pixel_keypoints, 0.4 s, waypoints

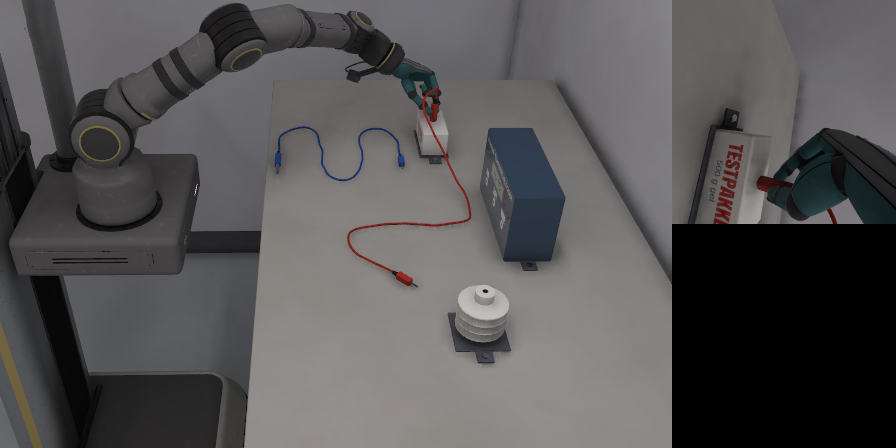R 189 -227 1514, 40 92 1, 81 -36 47, 0, tips 11 31 103, 13 49 104, 5 38 53. Base. Camera 791, 1 -80 -59

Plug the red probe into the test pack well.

R570243499t507526486i506473485m500500500
